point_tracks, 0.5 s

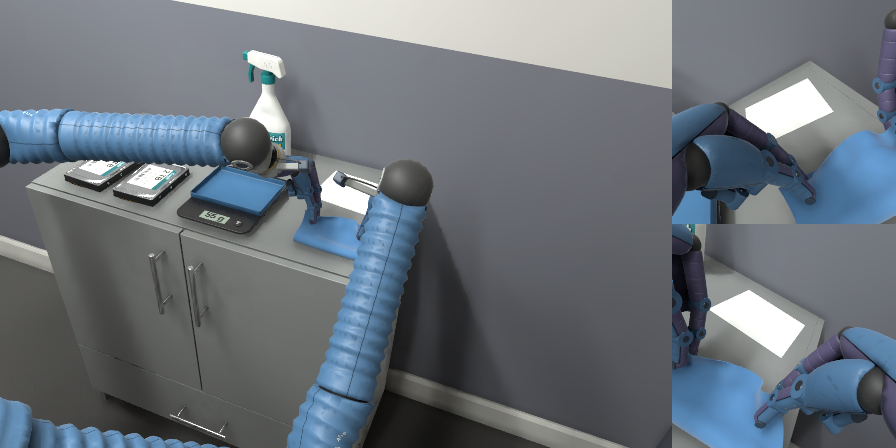R 56 11 1081, -36 64 68, 36 -58 73, 0, tips 16 29 144, 15 44 143, 6 37 76, -9 36 57. L -45 -22 1118, 28 82 50, -36 58 -73, 0, tips 18 -28 144, 19 -42 143, 6 -37 67, -9 -36 58. Camera 1502, 5 -80 -60
0: (389.7, 186.9, 0.999)
1: (362.0, 231.7, 1.074)
2: (365.3, 225.7, 1.089)
3: (0.016, 0.029, 0.144)
4: (0.015, 0.044, 0.143)
5: (0.006, 0.037, 0.076)
6: (-0.009, 0.036, 0.057)
10: (293.6, 160.0, 1.058)
11: (310.7, 214.7, 1.111)
12: (314.5, 209.1, 1.126)
13: (0.018, -0.028, 0.144)
14: (0.019, -0.042, 0.143)
15: (0.006, -0.037, 0.067)
16: (-0.009, -0.036, 0.058)

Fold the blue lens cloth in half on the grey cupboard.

0: (396.2, 185.4, 1.064)
1: (364.1, 235.3, 1.104)
2: (366.9, 232.4, 1.122)
3: (0.015, 0.043, 0.143)
4: (0.017, 0.030, 0.136)
5: (0.007, 0.037, 0.072)
10: (305.0, 160.4, 1.124)
11: (313.8, 218.4, 1.143)
12: (317.2, 215.8, 1.161)
13: (0.016, -0.041, 0.143)
14: (0.018, -0.029, 0.136)
15: (0.007, -0.036, 0.066)
